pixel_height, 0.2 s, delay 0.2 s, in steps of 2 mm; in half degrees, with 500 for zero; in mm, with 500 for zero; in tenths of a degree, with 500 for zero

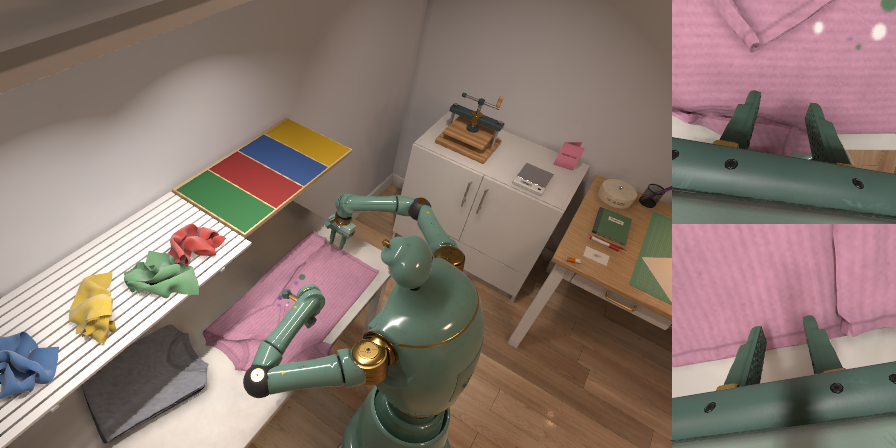R 116 1465 1356, -12 98 -16, -81 -1 58, 39. L -19 1421 921, -17 97 16, 73 1 69, 46. Base. Camera 2302, 5 70 71, 100 -8 0

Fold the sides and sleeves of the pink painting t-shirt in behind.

R343246423504500497504 L300328441496530498495 B500500500
